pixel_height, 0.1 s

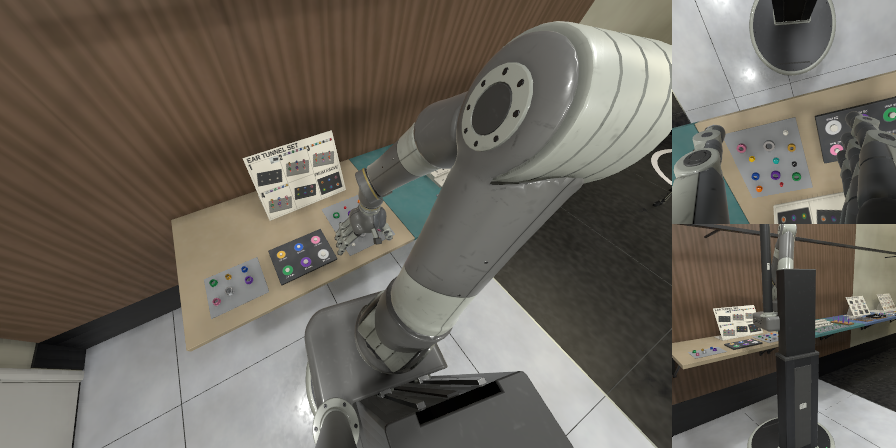R 99 680 410, 1 100 0, -99 1 -17, 152, tips 0 -92 176, 30 90 178, 0 90 178, -30 90 178. Base. Camera 871, 0 82 57, 100 0 0

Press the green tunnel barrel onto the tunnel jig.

R349242178500502501500t500500500 B500500500
